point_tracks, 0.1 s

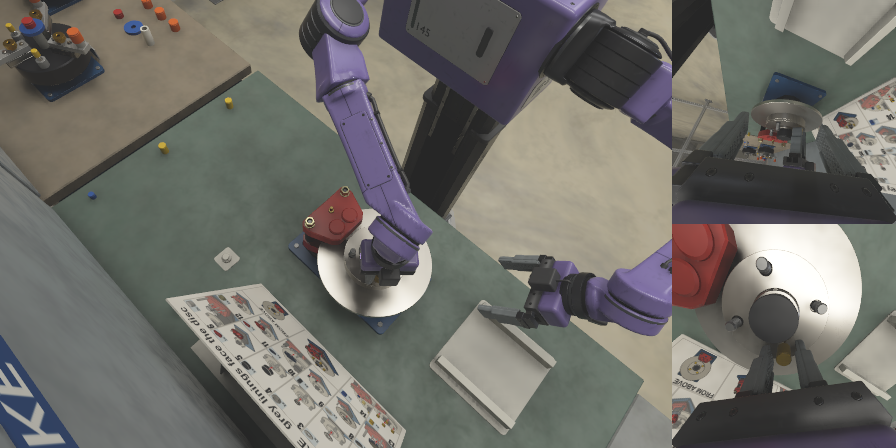R 85 100 794, -5 44 90, 100 1 5, 32. L 288 111 728, -59 3 81, -51 76 -40, 94. Base. Camera 888, 5 -44 -90
0: (389.2, 251.4, 0.686)
1: (365.5, 274.6, 0.792)
2: (392.2, 274.7, 0.795)
10: (568.0, 293.1, 0.631)
11: (485.5, 313.1, 0.705)
12: (508.0, 260.2, 0.751)
base: (0.000, 0.000, 0.000)

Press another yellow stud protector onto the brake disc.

0: (389.7, 250.3, 0.682)
1: (365.8, 273.9, 0.788)
2: (392.7, 274.0, 0.790)
10: (567.8, 292.6, 0.631)
11: (485.3, 312.7, 0.705)
12: (507.8, 259.8, 0.751)
